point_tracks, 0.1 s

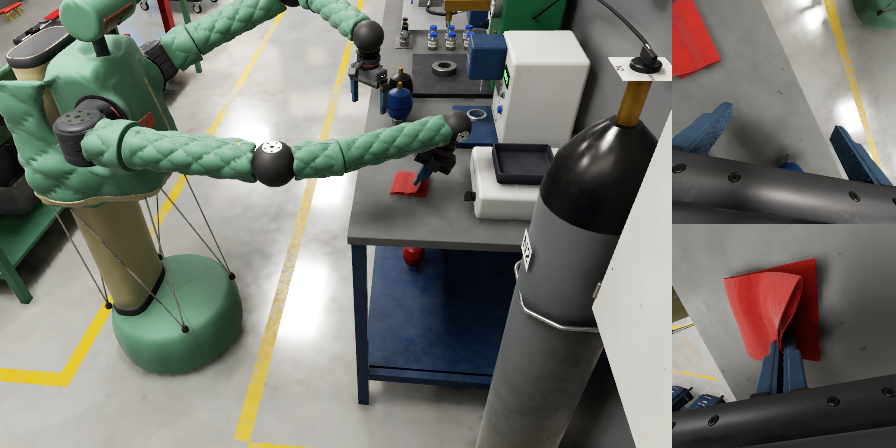R 245 -126 1551, -38 66 65, 91 38 14, 3. L 102 -371 1611, 5 77 64, -68 -45 58, 110. Camera 1813, -5 -76 -65
0: (438.0, 150.3, 1.473)
1: (414.2, 179.2, 1.549)
2: (421.1, 182.2, 1.552)
10: (367.7, 65.3, 1.534)
11: (353.2, 96.2, 1.649)
12: (383.4, 109.3, 1.573)

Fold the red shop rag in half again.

0: (438.6, 150.8, 1.473)
1: (415.2, 179.8, 1.550)
2: (421.2, 182.5, 1.553)
10: (367.6, 65.3, 1.534)
11: (353.1, 96.2, 1.649)
12: (383.4, 109.3, 1.573)
